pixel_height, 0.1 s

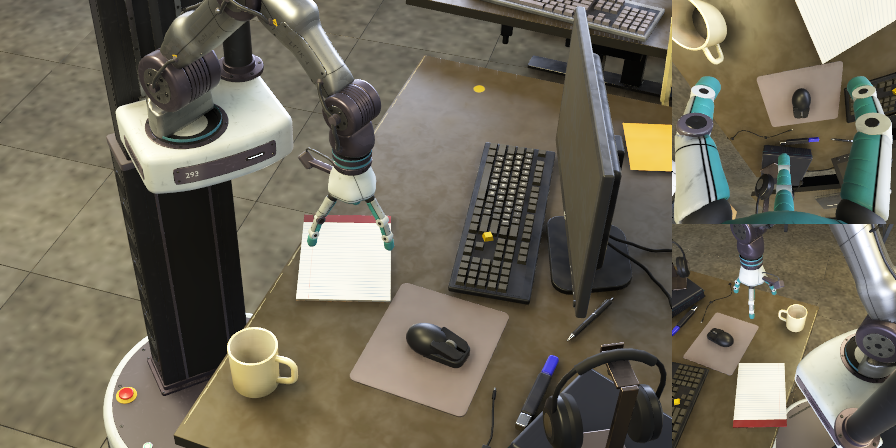R 6 1093 1220, 0 100 0, 91 0 42, 119, tips 0 -69 123, 59 34 123, -59 34 123. Camera 1350, -1 67 75, 100 2 0

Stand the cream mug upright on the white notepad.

R343231254500505500500
